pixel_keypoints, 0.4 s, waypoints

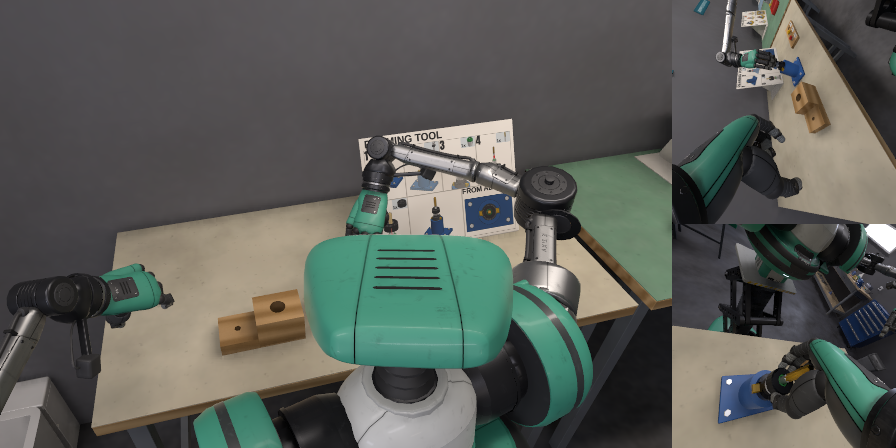R 82 63 1069, 2 78 63, -32 60 -73, 35, tips 14 22 124, 22 72 125, 4 72 125, -12 67 121, -28 70 109. L -328 151 842, -25 41 88, -85 34 -40, 41, tips 16 -9 125, 15 -84 126, 7 -44 74, -9 -40 66, -21 -39 60. Base. Camera 879, 0 -77 -64

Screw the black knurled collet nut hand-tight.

R539478499545540486529548512t503521495i499489498m501494499r500499500l500499500 L300601500292641501324621499t500500500i500500500m500500500r500500499l500500500 B500499500
